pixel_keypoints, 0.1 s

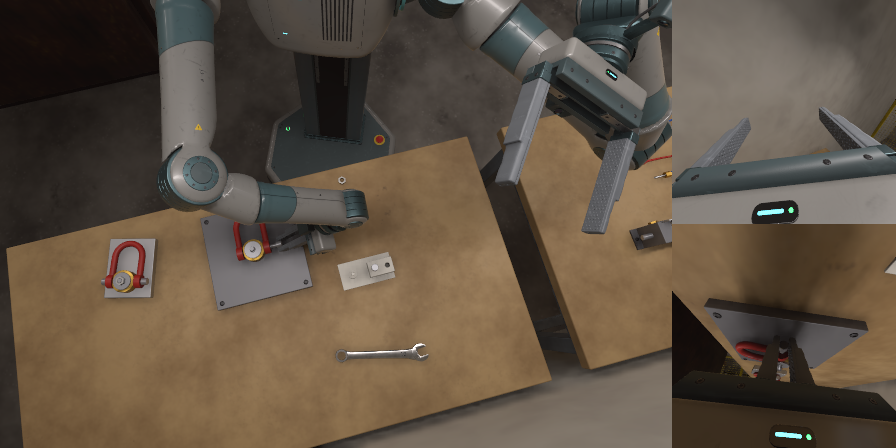R -136 49 1092, -65 32 69, 24 95 -21, 16. L 246 -27 475, -36 92 -13, -87 -38 -32, 128. Camera 1976, 0 -22 -98

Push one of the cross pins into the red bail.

R472506500442523498444534501 L745322500668421500759500500
